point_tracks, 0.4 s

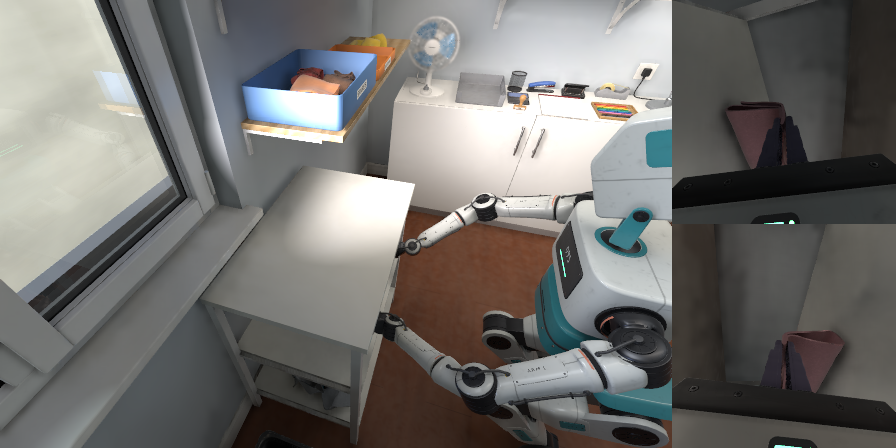R 41 121 1313, -97 13 22, 24 74 63, 7. L -36 270 1144, -81 -18 55, -21 -80 -56, 7. Base. Camera 1545, -2 -75 -66
0: (375.4, 250.1, 1.287)
1: (344.5, 251.0, 1.305)
2: (346.0, 255.7, 1.322)
10: (353.9, 312.4, 1.078)
11: (323.7, 298.3, 1.137)
12: (325.4, 303.7, 1.152)
base: (0.000, 0.000, 0.000)

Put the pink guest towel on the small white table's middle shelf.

0: (380.3, 254.7, 1.293)
1: (349.6, 255.7, 1.313)
2: (351.0, 260.0, 1.329)
10: (359.9, 317.3, 1.087)
11: (329.8, 303.6, 1.147)
12: (331.3, 308.3, 1.161)
